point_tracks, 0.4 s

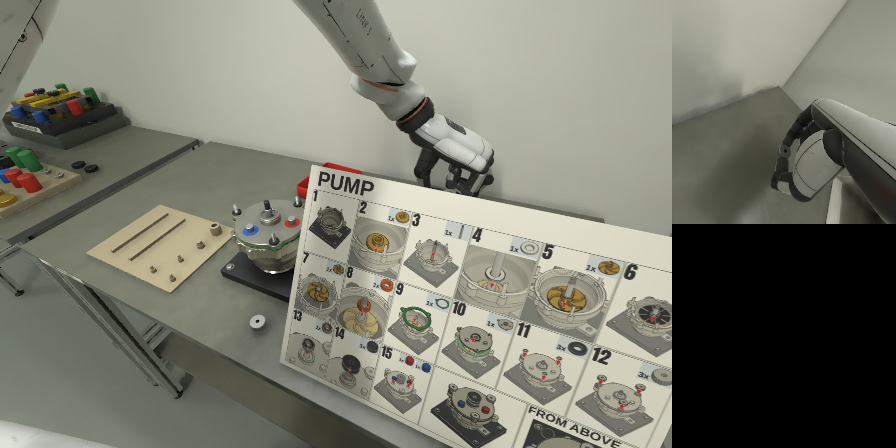R 234 -49 631, 11 77 63, 98 1 -17, 9, tips 24 45 154, 25 86 156, 9 64 89, -14 60 79, -31 59 72. Camera 1321, -5 -77 -63
0: (457.5, 144.5, 0.556)
1: (441.7, 199.2, 0.634)
2: (456.5, 199.1, 0.629)
3: (0.024, 0.045, 0.154)
4: (0.025, 0.086, 0.156)
5: (0.009, 0.064, 0.089)
6: (-0.014, 0.060, 0.079)
7: (-0.031, 0.059, 0.072)

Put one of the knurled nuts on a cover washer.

0: (422.0, 122.3, 0.537)
1: (412.4, 181.8, 0.613)
2: (422.8, 181.5, 0.610)
3: (0.025, 0.055, 0.150)
4: (0.027, 0.076, 0.152)
6: (-0.014, 0.061, 0.079)
7: (-0.030, 0.059, 0.072)
